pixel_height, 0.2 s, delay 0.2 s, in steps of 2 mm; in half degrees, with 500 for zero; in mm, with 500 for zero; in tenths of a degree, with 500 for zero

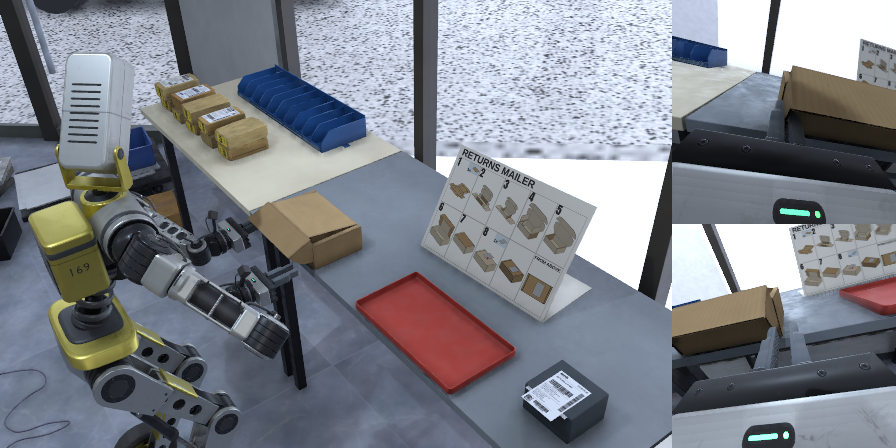R -196 1103 1403, 84 -3 55, 55 0 -84, 16. L -291 1100 1645, 84 -10 54, 54 1 -84, 2. Base. Camera 1948, -4 57 82, 100 7 0

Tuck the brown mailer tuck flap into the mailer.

R293261441483500526500 L262219424499500500498
